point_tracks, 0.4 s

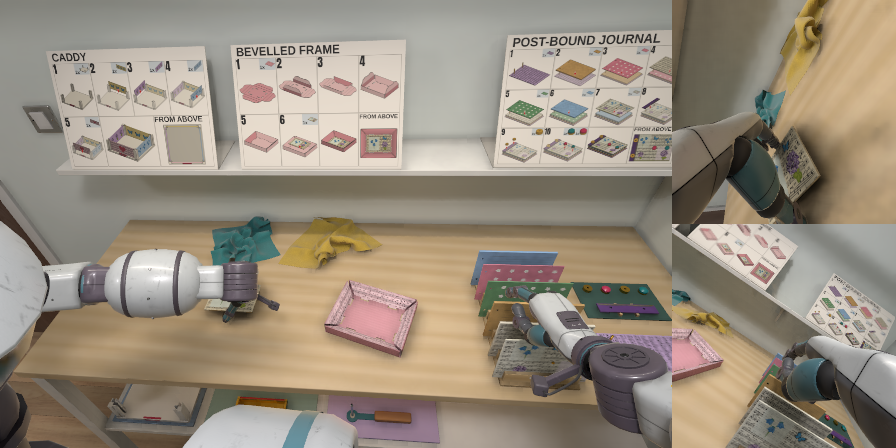R 373 209 737, 6 47 88, 3 -88 47, 0, tips 44 95 117, 40 136 149, 7 50 80. L -283 204 1066, -45 65 61, -10 64 -76, 75, tips 22 7 153, 21 -123 155, 9 -54 93. Base. Camera 1653, -5 -76 -65
0: (555.0, 315.0, 0.632)
1: (528.3, 336.0, 0.733)
2: (526.2, 325.5, 0.742)
3: (0.044, 0.095, 0.117)
4: (0.040, 0.136, 0.149)
5: (0.007, 0.050, 0.080)
10: (247.4, 271.5, 0.992)
11: (228.7, 309.8, 1.030)
12: (239.0, 282.9, 1.102)
13: (0.022, 0.007, 0.153)
14: (0.021, -0.123, 0.155)
15: (0.009, -0.054, 0.093)
base: (0.000, 0.000, 0.000)

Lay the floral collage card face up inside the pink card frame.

0: (555.0, 315.0, 0.632)
1: (528.3, 336.0, 0.733)
2: (526.2, 325.6, 0.742)
3: (0.043, 0.096, 0.117)
4: (0.040, 0.135, 0.150)
10: (247.2, 271.4, 0.992)
11: (229.0, 308.9, 1.032)
12: (238.8, 283.3, 1.100)
13: (0.022, 0.002, 0.153)
14: (0.021, -0.119, 0.155)
15: (0.009, -0.054, 0.092)
